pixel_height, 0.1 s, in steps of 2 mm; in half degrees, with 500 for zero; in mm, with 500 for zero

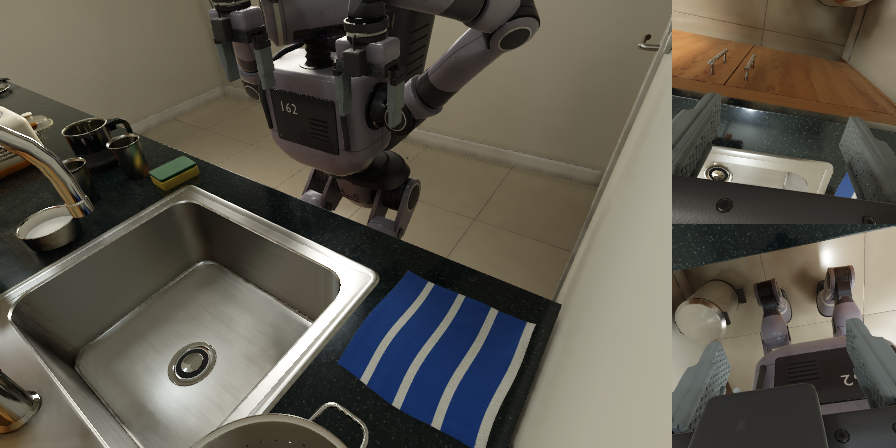R -194 243 769, 0 100 0, -80 0 61, 94. L 35 284 649, 0 100 0, 80 0 -60, 94. Camera 1378, -6 64 77, 100 9 0

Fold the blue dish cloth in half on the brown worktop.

R249077567 L370114547498509496500
